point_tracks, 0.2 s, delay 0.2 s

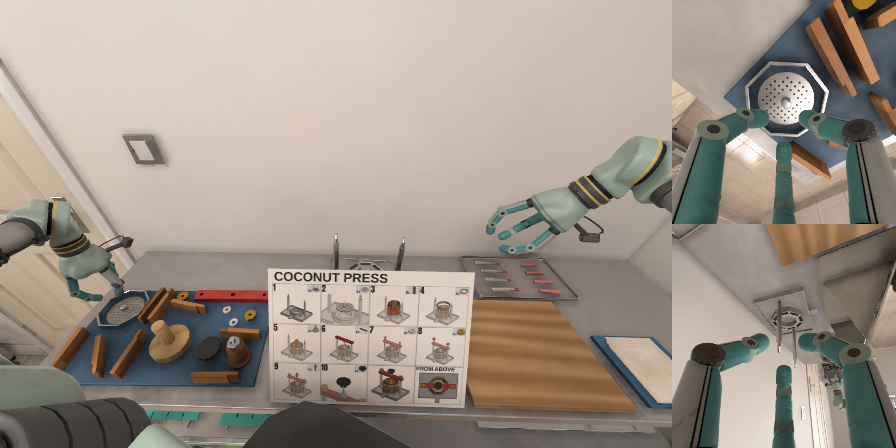R 374 30 558, -52 53 67, -73 14 -67, 36, tips 0 -26 147, 22 13 147, -22 13 147. L -612 179 669, 0 80 60, 98 13 -17, 36, tips 0 26 147, 23 -13 147, -23 -13 147. Base. Head 24 36. Camera 640, 0 -80 -59
0: (560.4, 205.5, 0.477)
1: (503.7, 234.1, 0.577)
2: (496.8, 238.4, 0.539)
3: (0.000, -0.026, 0.147)
4: (0.022, 0.013, 0.147)
5: (-0.022, 0.013, 0.147)
10: (81.8, 257.2, 0.597)
11: (117.5, 290.9, 0.664)
12: (100.5, 287.3, 0.674)
13: (0.000, 0.026, 0.147)
14: (0.023, -0.013, 0.147)
15: (-0.023, -0.013, 0.147)
base: (0.000, 0.000, 0.000)
head: (0.428, 0.633)

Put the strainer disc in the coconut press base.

0: (560.3, 205.5, 0.477)
1: (503.7, 234.1, 0.577)
2: (496.7, 238.4, 0.539)
4: (0.023, 0.013, 0.147)
5: (-0.023, 0.013, 0.147)
10: (94.3, 272.4, 0.626)
11: (127.3, 303.3, 0.693)
12: (110.9, 299.6, 0.703)
13: (0.000, 0.026, 0.146)
